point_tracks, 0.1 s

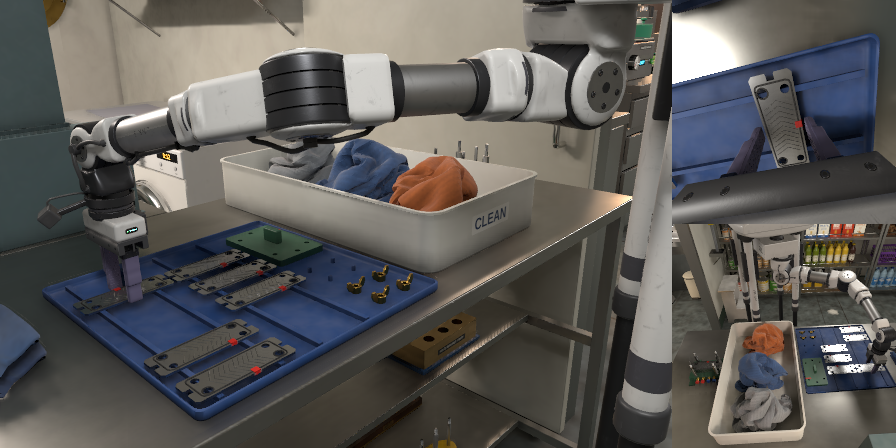R -328 98 894, 3 94 33, -71 -21 67, 56. Base. Camera 403, -3 -94 -33
0: (111.4, 212.4, 0.855)
1: (135.0, 293.3, 0.869)
2: (112.2, 279.2, 0.920)
base: (0.000, 0.000, 0.000)

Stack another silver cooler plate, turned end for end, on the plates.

0: (111.5, 212.8, 0.855)
1: (132.3, 291.9, 0.875)
2: (114.9, 281.2, 0.914)
